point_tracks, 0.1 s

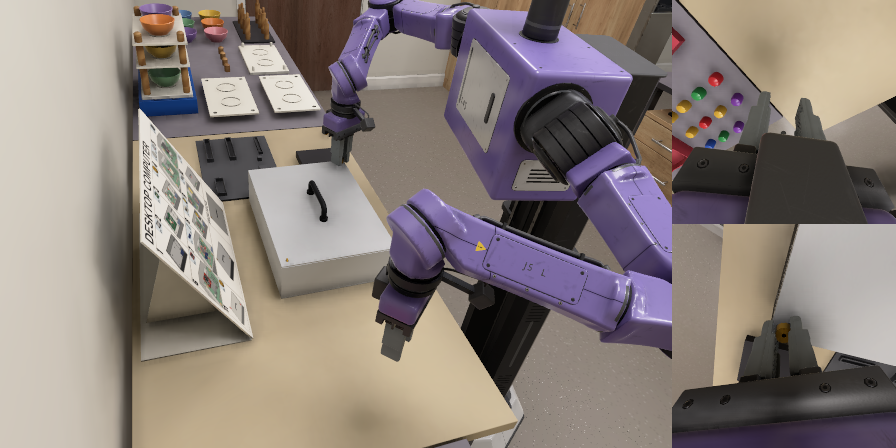R 11 -163 1223, -8 78 62, -70 40 -59, 16. L 88 168 712, -8 78 62, 48 -52 71, 30. Base. Camera 740, 8 -78 -62
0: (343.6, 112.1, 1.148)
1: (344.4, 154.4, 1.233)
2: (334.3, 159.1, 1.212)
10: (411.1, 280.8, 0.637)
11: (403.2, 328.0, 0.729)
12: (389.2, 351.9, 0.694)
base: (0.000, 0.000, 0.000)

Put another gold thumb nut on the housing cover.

0: (343.0, 112.5, 1.148)
1: (341.7, 155.9, 1.229)
2: (335.8, 158.4, 1.217)
10: (410.4, 281.1, 0.637)
11: (402.7, 328.2, 0.730)
12: (388.7, 352.2, 0.694)
